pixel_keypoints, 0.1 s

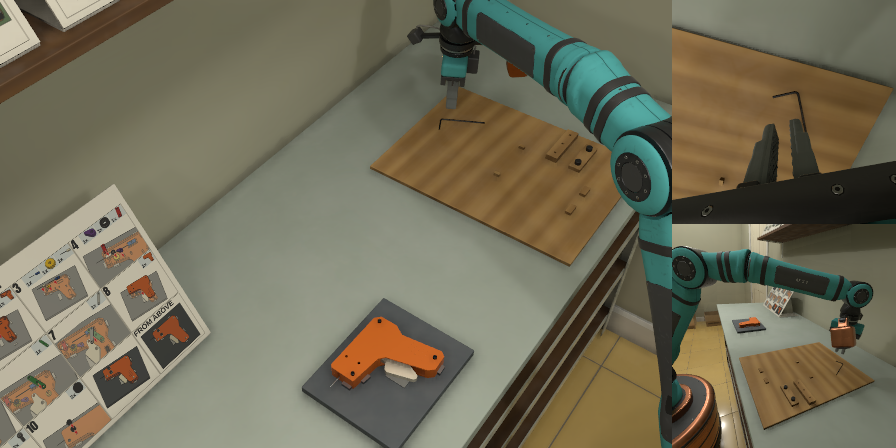R 237 -255 1578, 3 69 72, 18 -71 67, 14. Camera 1060, -4 -69 -73

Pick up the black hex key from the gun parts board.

R618247524612326523614312522
